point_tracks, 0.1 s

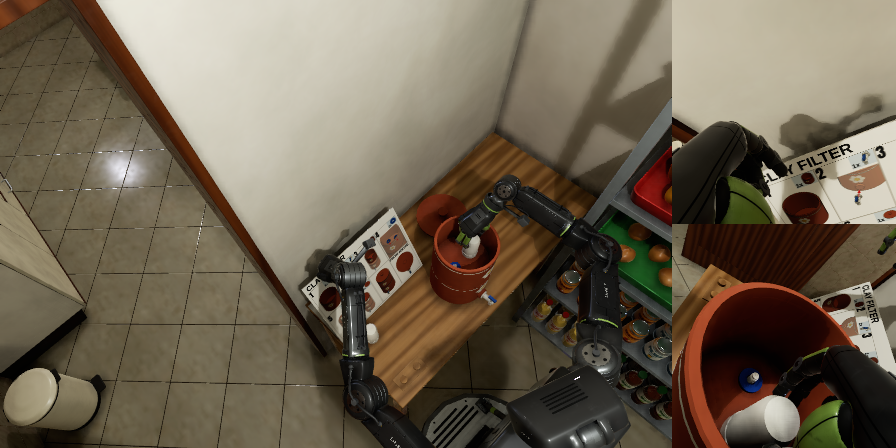R 437 49 1473, 14 47 87, -86 49 -13, 37, tips 13 21 124, 23 74 125, 6 72 125, -10 40 62, -21 40 56. L 14 147 1378, 25 39 89, 78 46 -42, 30, tips 15 -16 124, 15 -77 125, 7 -44 74, -10 -40 66, -21 -39 59. Base. Camera 1645, -13 -47 -88
0: (476.4, 220.7, 1.368)
1: (478.7, 233.9, 1.476)
2: (464.1, 242.7, 1.469)
3: (0.013, 0.021, 0.124)
4: (0.023, 0.074, 0.125)
5: (0.006, 0.072, 0.125)
6: (-0.010, 0.040, 0.062)
7: (-0.021, 0.040, 0.056)
10: (329.2, 259.0, 1.271)
11: (346.1, 276.0, 1.367)
12: (333.1, 267.7, 1.388)
13: (0.015, -0.016, 0.124)
14: (0.015, -0.077, 0.125)
15: (0.007, -0.044, 0.074)
16: (-0.010, -0.040, 0.066)
17: (-0.021, -0.039, 0.059)
base: (0.000, 0.000, 0.000)

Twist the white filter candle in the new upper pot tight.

0: (476.7, 220.9, 1.367)
1: (477.9, 237.8, 1.470)
2: (464.6, 239.2, 1.474)
3: (0.017, 0.038, 0.120)
4: (0.023, 0.065, 0.124)
5: (0.006, 0.065, 0.123)
6: (-0.010, 0.040, 0.059)
7: (-0.020, 0.041, 0.055)
10: (329.0, 259.1, 1.271)
11: (346.0, 276.1, 1.367)
12: (333.0, 267.8, 1.388)
14: (0.015, -0.078, 0.125)
16: (-0.010, -0.041, 0.065)
17: (-0.022, -0.039, 0.059)
